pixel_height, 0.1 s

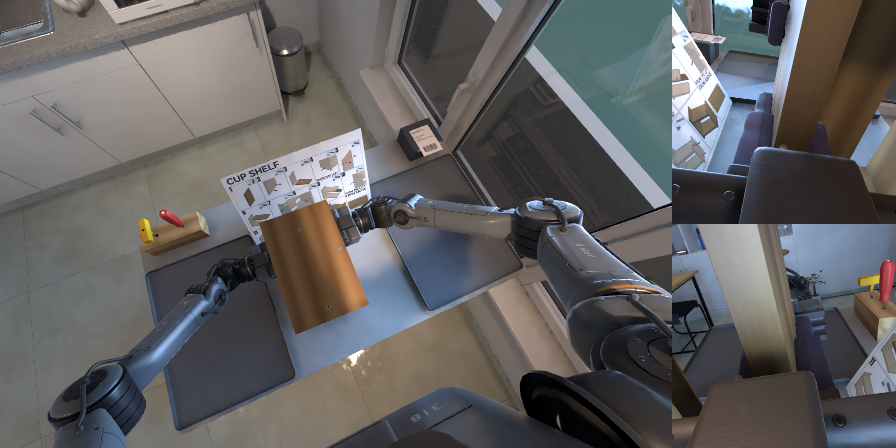R -66 718 207, -93 -4 -37, -36 -2 93, 20. L -105 776 193, 93 0 36, 36 3 -93, 20. Base. Camera 963, 0 95 33, 100 0 0

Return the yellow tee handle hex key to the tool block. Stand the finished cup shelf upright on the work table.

R309238256502500500480 L297249197502501500480 B500500500
